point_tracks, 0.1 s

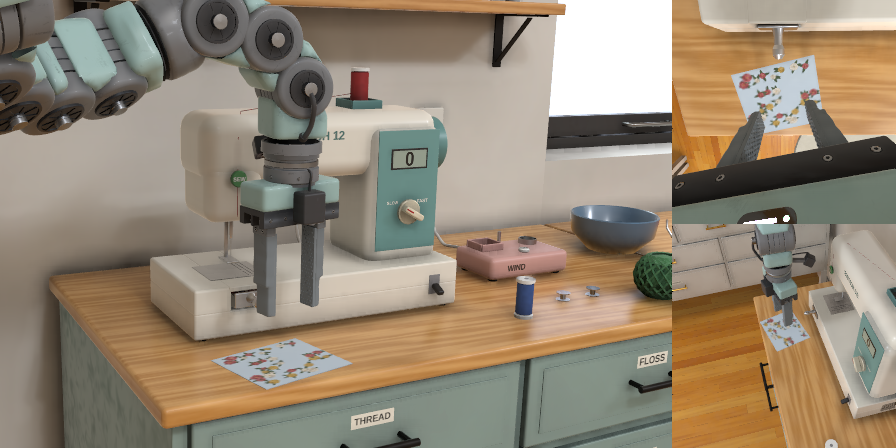R -57 90 1092, -3 97 22, 75 -12 65, 54. Camera 407, 3 -98 -22
0: (289.4, 199.6, 1.066)
1: (262.2, 304.7, 1.068)
2: (311.1, 293.6, 1.116)

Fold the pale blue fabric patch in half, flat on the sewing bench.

0: (288.6, 204.9, 1.065)
1: (261.4, 309.9, 1.068)
2: (310.5, 298.7, 1.116)
